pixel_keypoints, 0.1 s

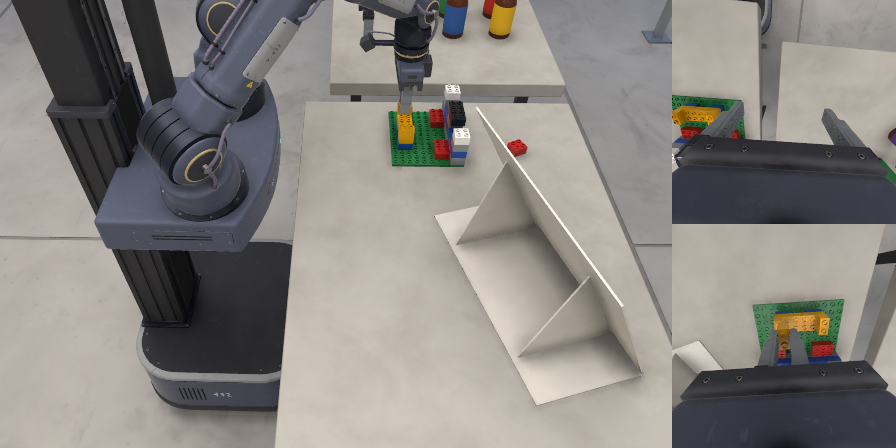R 147 -256 1210, 0 67 74, -1 -74 67, 14. L 75 -462 1336, 0 66 75, 2 -75 66, 110. Base. Camera 851, 0 -67 -75

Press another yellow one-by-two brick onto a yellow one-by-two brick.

R574230525569307528567299520 L532139500 B500500500
